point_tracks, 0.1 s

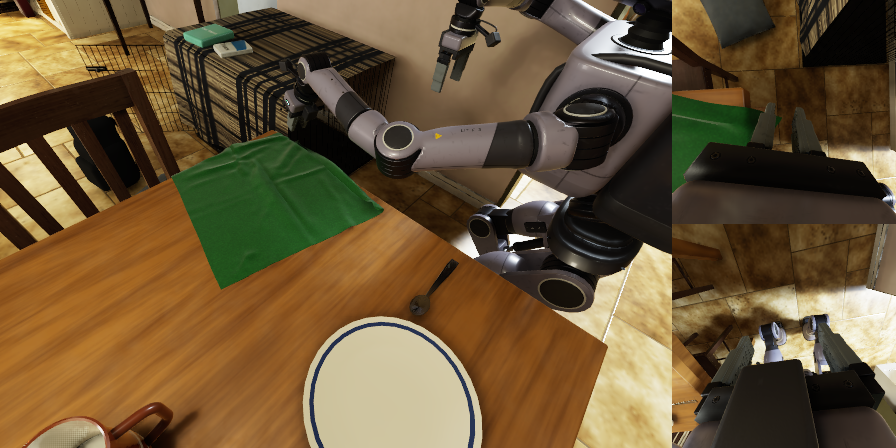R 305 -394 891, -6 66 75, 68 -52 51, 94. L -110 -283 908, -30 30 91, 83 -38 40, 26. Camera 1278, 6 -66 -75
0: (460.9, 31.7, 0.801)
1: (434.9, 86.1, 0.861)
2: (455.9, 73.8, 0.920)
10: (305.2, 93.9, 0.800)
11: (303.0, 120.1, 0.918)
12: (288.6, 124.3, 0.899)

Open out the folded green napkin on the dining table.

10: (305.2, 93.9, 0.800)
11: (303.4, 120.0, 0.918)
12: (288.3, 124.4, 0.899)
